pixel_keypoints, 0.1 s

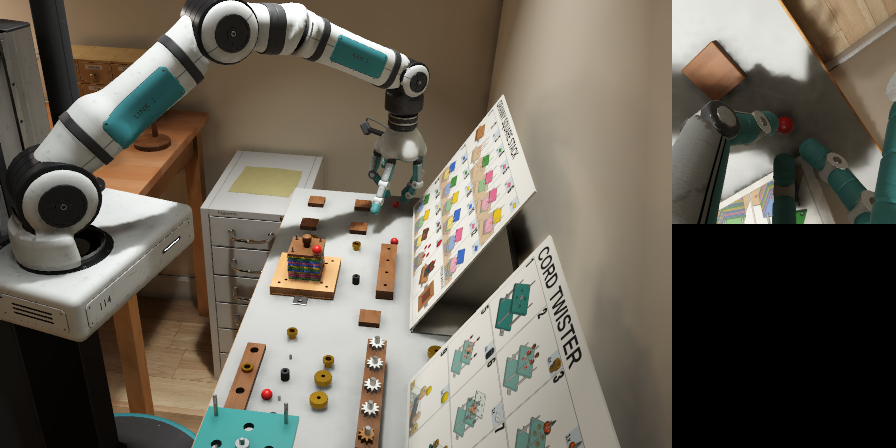R 130 -67 1389, -3 87 49, 99 10 -12, 25, tips 0 -20 146, 112 -36 130, 12 17 147, -12 16 147, -112 -36 130. Base. Camera 658, 3 -87 -49

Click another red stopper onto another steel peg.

R564382504550457504568460504t500500500i502499498m500500500r500500500l499500499 B500500500
